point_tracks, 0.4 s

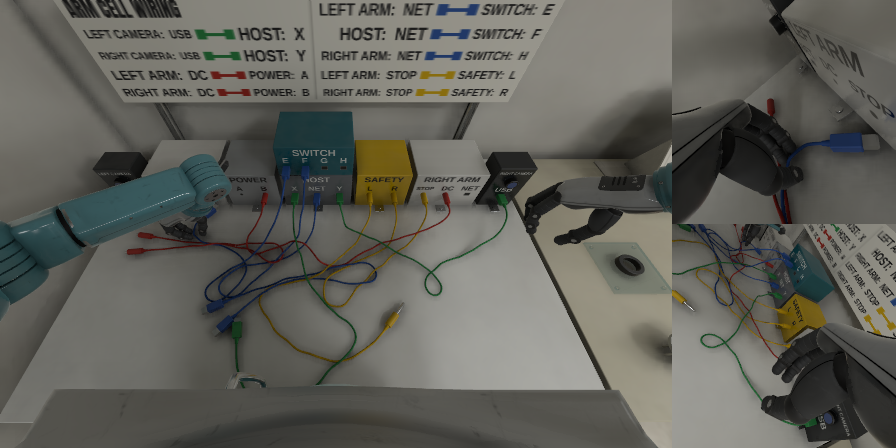R 359 12 447, 0 57 82, -77 -53 36, 28, tips 16 25 124, 24 68 125, 7 69 125. L -337 20 635, -1 53 85, 99 -8 6, 16, tips 15 -32 124, 24 -65 125, 6 -60 125. Base. Head 0 55. Camera 548, 0 -57 -82
0: (607.9, 180.3, 0.348)
1: (562.7, 237.9, 0.438)
2: (532.7, 222.7, 0.456)
3: (0.016, 0.025, 0.124)
4: (0.024, 0.068, 0.125)
5: (0.007, 0.069, 0.125)
10: (168.0, 201.6, 0.533)
11: (201.9, 230.8, 0.636)
12: (186.7, 232.0, 0.634)
13: (0.015, -0.032, 0.124)
14: (0.024, -0.065, 0.125)
15: (0.006, -0.060, 0.125)
base: (0.000, 0.000, 0.000)
head: (0.001, 0.965)

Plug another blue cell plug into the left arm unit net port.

0: (608.1, 180.2, 0.348)
1: (562.7, 237.7, 0.438)
2: (533.0, 222.6, 0.455)
3: (0.016, 0.026, 0.124)
10: (162.7, 191.0, 0.517)
11: (200.7, 222.5, 0.620)
12: (180.6, 224.1, 0.617)
13: (0.015, -0.027, 0.124)
14: (0.024, -0.067, 0.125)
15: (0.007, -0.068, 0.125)
